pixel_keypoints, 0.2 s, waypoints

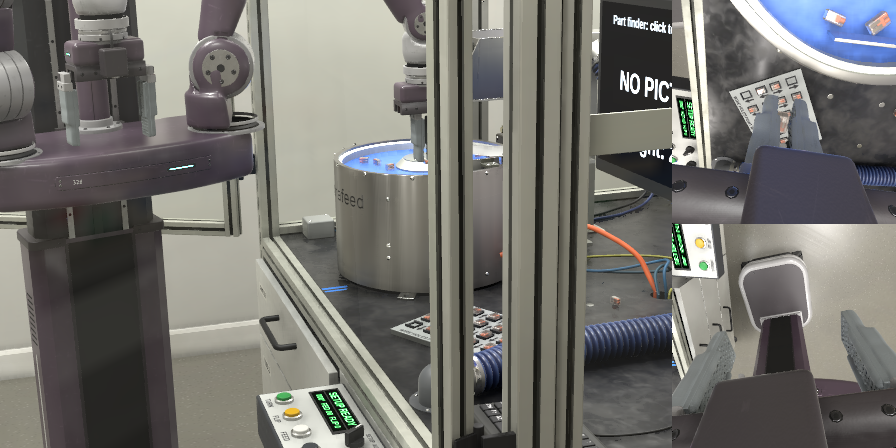R -302 -125 1508, 3 96 27, -88 16 -46, 94. L 153 -121 1920, 4 96 27, 97 -10 22, 12. Base. Camera 673, -4 -96 -27

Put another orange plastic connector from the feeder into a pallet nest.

R268227500316353500235368500 L584304486593408484578409487 B500500500
